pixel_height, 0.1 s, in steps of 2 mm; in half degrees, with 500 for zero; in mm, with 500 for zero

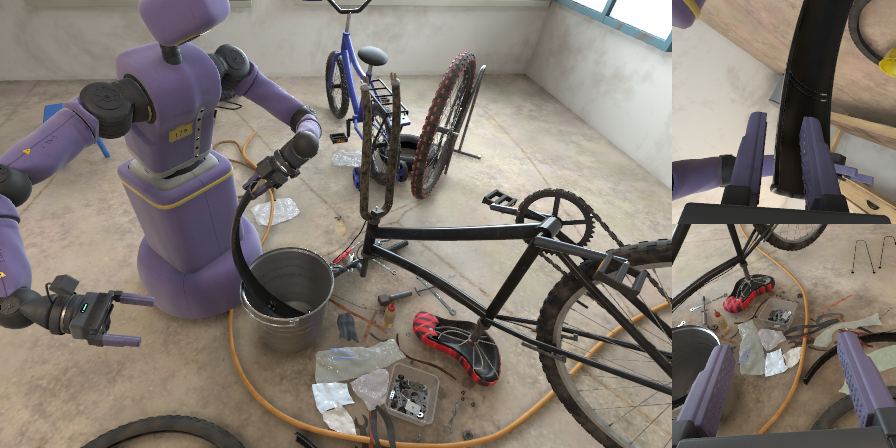R -316 568 355, 96 26 6, 7 0 -100, 68. L -191 578 734, -76 60 -26, 55 37 -75, 22. Camera 1158, 2 68 73, 100 -3 0

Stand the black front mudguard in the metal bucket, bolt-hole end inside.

R139319295 L256184296500500500504
